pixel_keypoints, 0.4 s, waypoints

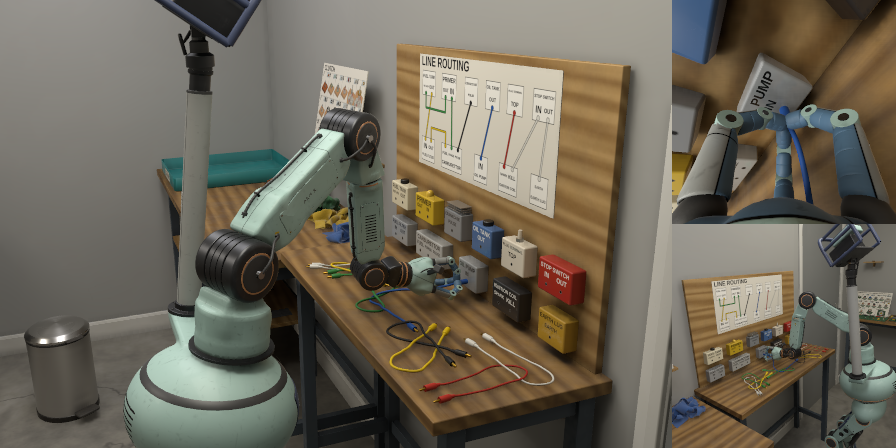R 306 140 1771, 91 12 39, -21 96 20, 0, tips 0 -3 131, 8 5 132, -10 6 132. Base. Camera 714, -2 -96 -29

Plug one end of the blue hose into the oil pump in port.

R579577500t500507496i490493493m509495493 B500500500
